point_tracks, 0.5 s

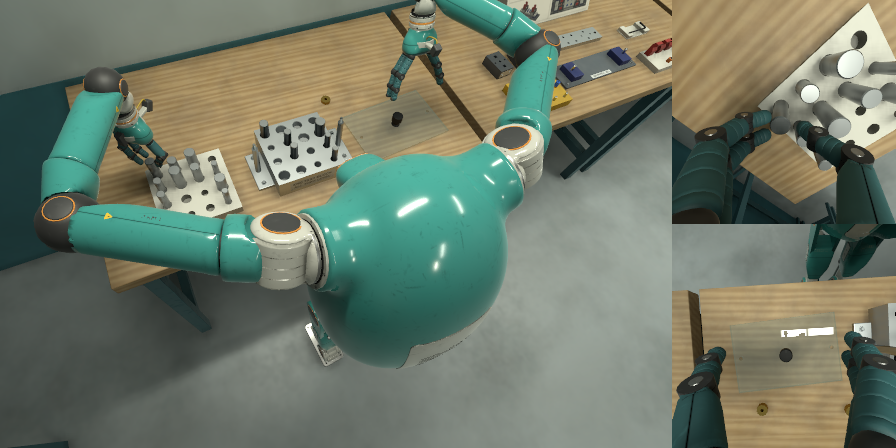R 211 -363 1009, 6 70 71, -91 34 -25, 126, tips 0 -75 146, 12 74 147, -12 74 147. L -460 -159 946, -8 44 89, 94 34 -9, 27, tips 0 23 145, 12 -22 146, -12 -22 147. Base. Camera 1771, 8 -44 -89
0: (419.4, 37.5, 0.923)
1: (438.5, 78.5, 1.027)
2: (391.0, 92.1, 0.990)
3: (0.000, -0.075, 0.146)
4: (0.012, 0.074, 0.147)
5: (-0.012, 0.074, 0.147)
10: (129.0, 125.8, 0.838)
11: (157.2, 161.5, 0.943)
12: (140.1, 155.3, 0.948)
13: (0.000, 0.023, 0.145)
14: (0.012, -0.022, 0.146)
15: (-0.012, -0.022, 0.147)
base: (0.000, 0.000, 0.000)

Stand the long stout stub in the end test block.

0: (419.5, 37.5, 0.923)
1: (438.5, 78.4, 1.027)
2: (391.0, 92.1, 0.990)
10: (131.0, 128.8, 0.847)
11: (157.7, 163.5, 0.953)
12: (142.5, 158.0, 0.956)
13: (0.000, 0.018, 0.145)
14: (0.012, -0.018, 0.146)
15: (-0.012, -0.017, 0.147)
